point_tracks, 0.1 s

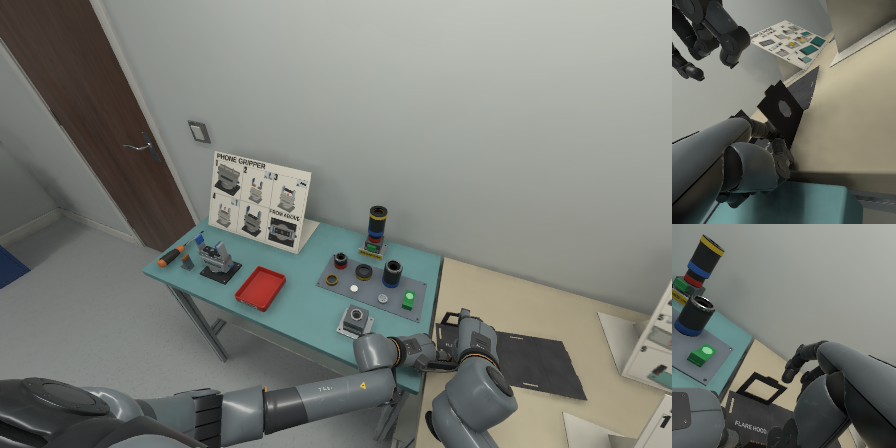R 285 269 600, 18 53 83, 47 -78 41, 33, tips 18 13 110, 27 80 111, 6 44 75, -13 40 67. L 236 370 699, 31 64 71, -90 44 0, 0, tips 35 -77 95, 30 -110 121, 6 -40 65, -13 -37 59. Base. Camera 730, 0 -75 -66
0: (473.6, 330.3, 0.501)
1: (456.7, 351.9, 0.589)
2: (463.0, 329.7, 0.611)
3: (0.018, 0.013, 0.110)
4: (0.027, 0.080, 0.111)
5: (0.006, 0.044, 0.075)
6: (-0.013, 0.040, 0.067)
10: (420.0, 348.4, 0.615)
11: (420.3, 363.6, 0.699)
12: (427.1, 360.3, 0.699)
13: (0.035, -0.077, 0.095)
14: (0.030, -0.110, 0.121)
15: (0.006, -0.040, 0.065)
16: (-0.013, -0.037, 0.059)
base: (0.000, 0.000, 0.000)

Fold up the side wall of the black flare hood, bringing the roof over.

0: (479.8, 342.5, 0.515)
1: (463.0, 357.6, 0.609)
2: (469.2, 335.7, 0.627)
3: (0.017, 0.013, 0.110)
5: (0.006, 0.043, 0.075)
10: (419.7, 349.3, 0.619)
11: (418.8, 364.7, 0.704)
12: (425.5, 361.6, 0.704)
13: (0.036, -0.077, 0.095)
14: (0.029, -0.098, 0.124)
